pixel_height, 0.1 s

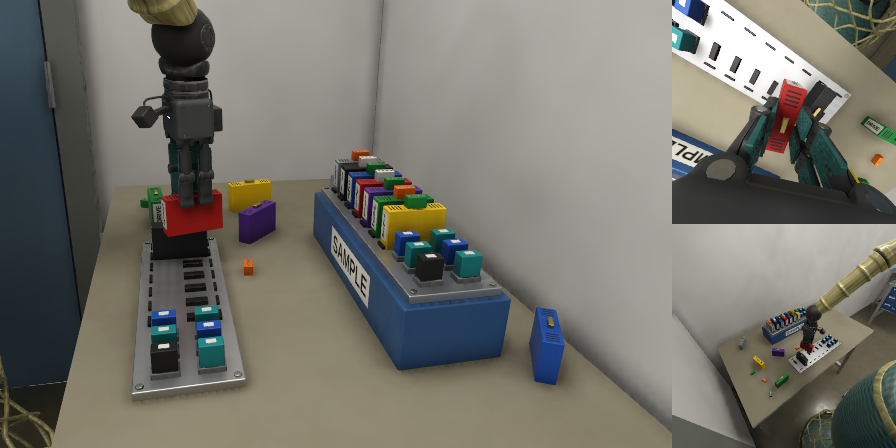R -212 288 847, 0 100 1, -53 -1 85, 25. Base. Camera 435, 2 37 93, 100 -5 0

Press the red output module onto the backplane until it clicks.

R181209124499520501476 B500500500
